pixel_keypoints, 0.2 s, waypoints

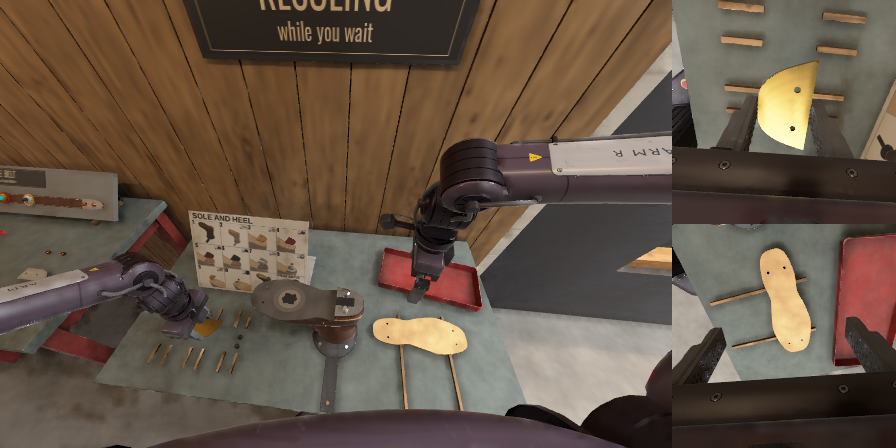R 179 114 509, 0 68 73, 27 -71 65, 110. L -381 293 642, 0 68 73, 10 -73 68, 47. Base. Camera 800, 0 -68 -74

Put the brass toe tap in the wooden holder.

R593524502576613501578540501 L356638568379644553370674567 B500500500
